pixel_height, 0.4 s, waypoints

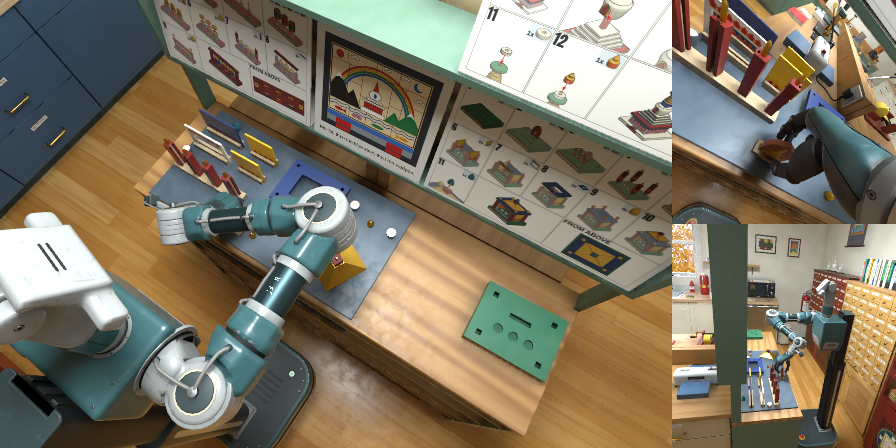R -319 966 426, -1 100 0, 53 0 85, 33, tips 15 22 124, 24 70 126, 7 71 125, -10 40 66, -22 39 60. Base. Camera 1027, -4 92 39, 100 5 0

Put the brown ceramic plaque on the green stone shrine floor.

R228219061500500500496t500503500i500499499m500498500r500500501l501500500 B500500500
